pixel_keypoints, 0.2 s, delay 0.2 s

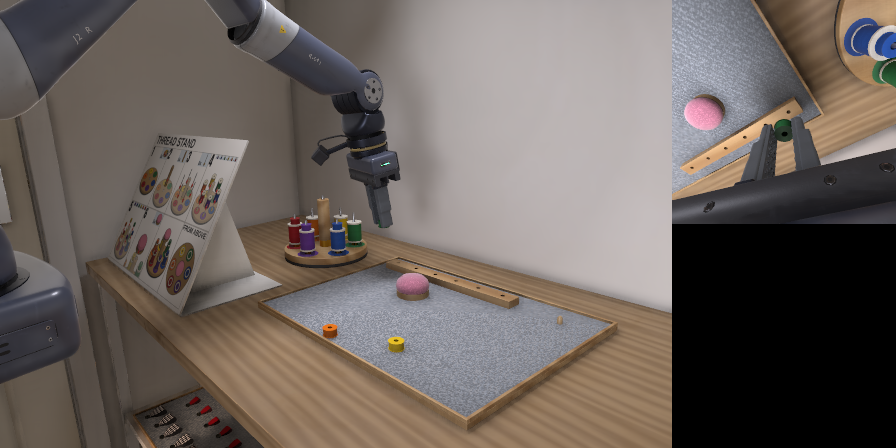R 83 -10 921, 21 93 30, -36 -21 91, 19. Base. Camera 333, -5 -97 -25

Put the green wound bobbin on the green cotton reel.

R515380578531472581523468573 B500500500
